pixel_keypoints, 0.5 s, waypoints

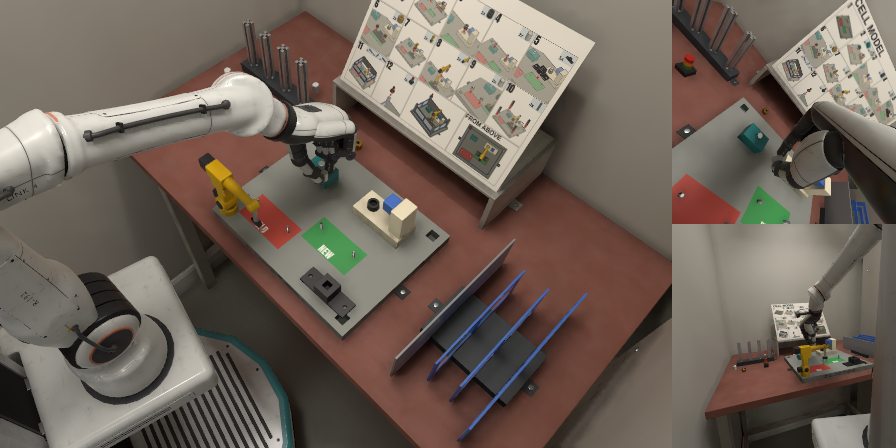R -21 -104 1056, 18 65 74, 66 -64 40, 1, tips 22 49 177, 23 79 178, 9 64 90, -14 60 80, -31 59 72. Base. Camera 956, 0 -53 -85

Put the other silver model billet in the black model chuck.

R526375492532451492538444489t501508498i501492497m500500500r500500500l501500500 B500500500
